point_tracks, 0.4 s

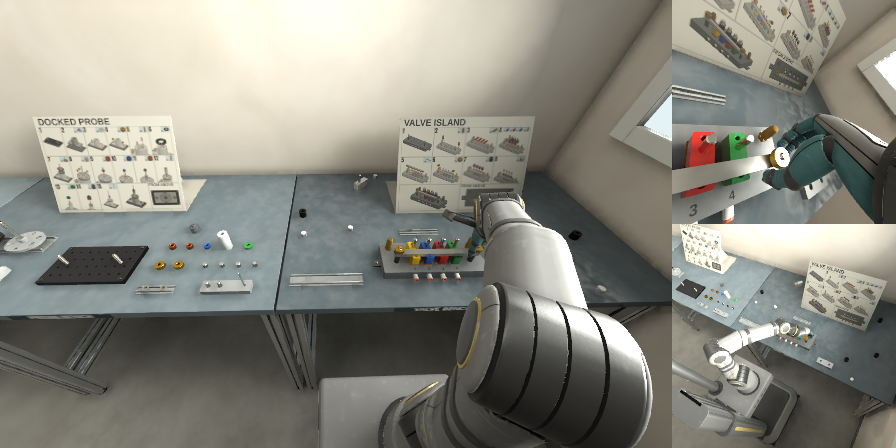R 353 59 617, 0 73 68, 74 -46 50, 33, tips 13 16 105, 17 62 105, 3 62 105. Base. Camera 552, 0 -72 -69
0: (496.4, 210.1, 0.535)
1: (470.0, 252.1, 0.604)
2: (479.6, 241.3, 0.630)
3: (0.013, 0.016, 0.105)
4: (0.017, 0.062, 0.105)
5: (0.003, 0.062, 0.105)
base: (0.000, 0.000, 0.000)

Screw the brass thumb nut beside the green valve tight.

0: (497.8, 210.1, 0.533)
1: (479.6, 254.4, 0.597)
2: (472.2, 238.4, 0.635)
3: (0.014, 0.015, 0.105)
